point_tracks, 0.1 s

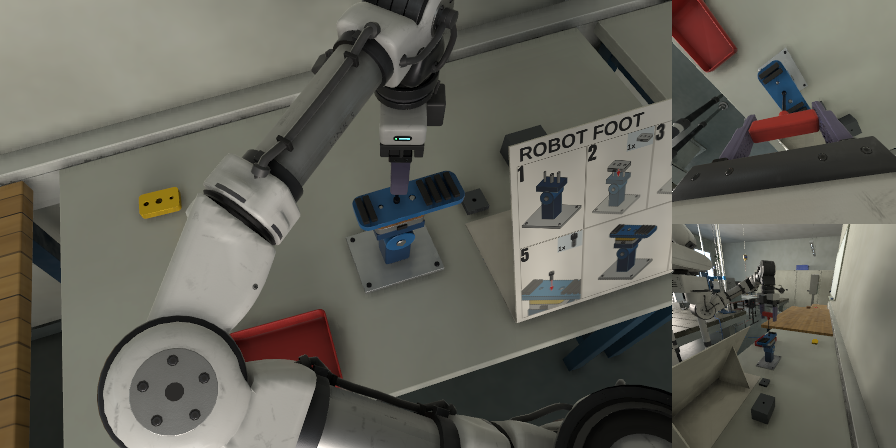R 80 -84 636, 7 50 86, 7 -87 49, 75. Base. Camera 785, -8 -50 -86
0: (402.5, 87.5, 0.533)
1: (398.2, 188.3, 0.613)
2: (398.8, 127.5, 0.660)
base: (0.000, 0.000, 0.000)

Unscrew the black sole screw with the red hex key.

0: (402.5, 89.5, 0.535)
1: (414.5, 183.3, 0.618)
2: (383.1, 134.9, 0.660)
